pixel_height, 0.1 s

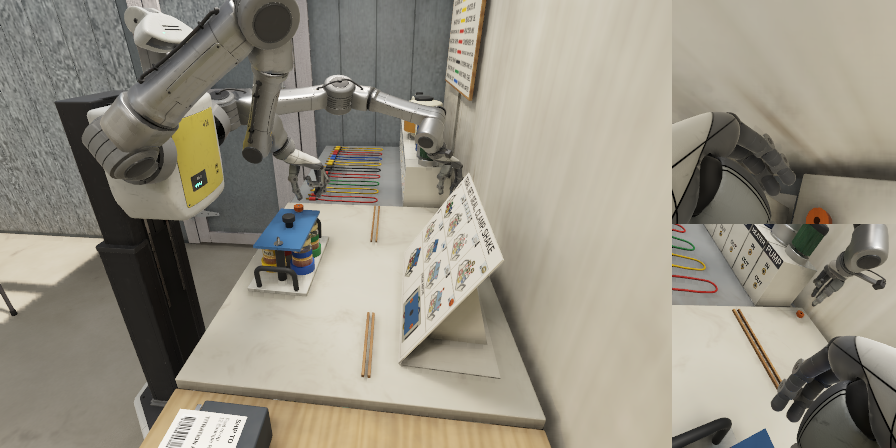R -90 403 985, 2 100 -1, 91 -1 42, 40, tips 14 23 134, 26 79 135, 7 79 135, -11 44 71. L 386 484 1192, -2 100 0, -85 -2 -53, 45, tips 14 -20 134, 26 -82 136, 6 -81 135, -11 -43 71. Base. Camera 583, -1 46 89, 100 2 0

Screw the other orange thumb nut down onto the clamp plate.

R307192180500500500501t500500500i500500500m500500500r500500499 L448190092500500498503t500502500i500499500m500500500r500500501 B500500500
